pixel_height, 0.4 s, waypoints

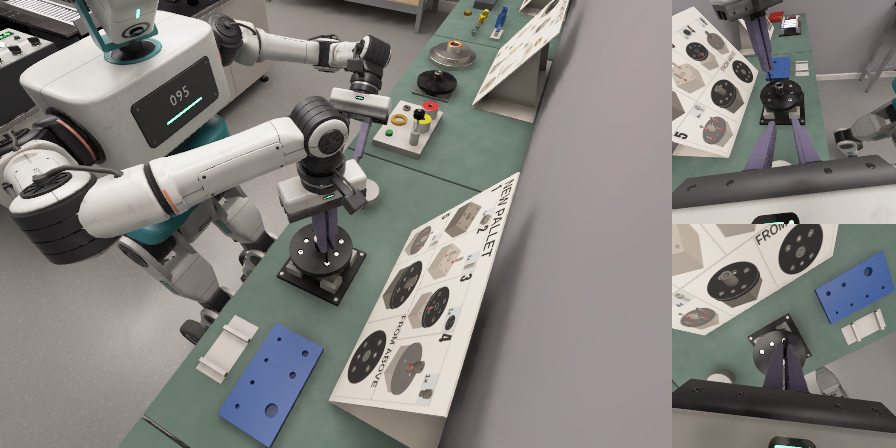R -25 543 379, 0 100 0, -91 0 -41, 4. L 11 548 579, -25 62 -74, -95 0 32, 30. Base. Camera 695, -1 79 61, 100 1 0

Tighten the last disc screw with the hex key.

R325242152500400500496 L343169147
